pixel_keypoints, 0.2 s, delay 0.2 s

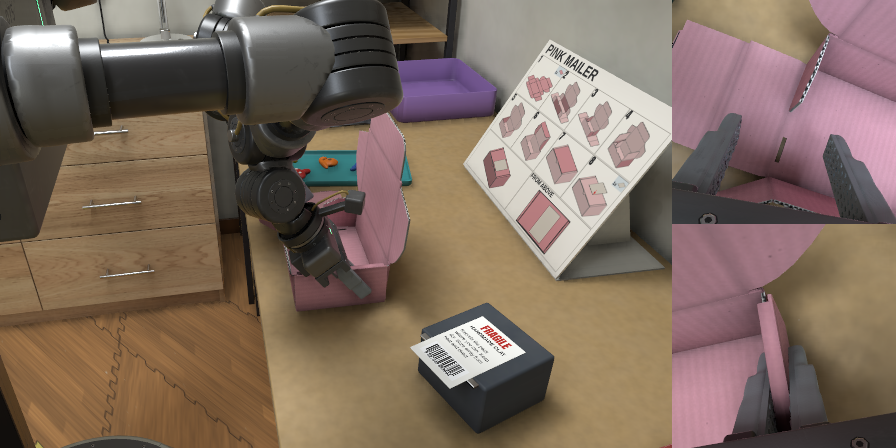R 36 91 908, 59 63 51, 18 51 -84, 9. L -63 -66 1055, 50 67 54, 31 44 -84, 62. Base. Camera 585, 0 -85 -52

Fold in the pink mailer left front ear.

R483526489530593488533606496 L408349489449446500416437482 B500500500
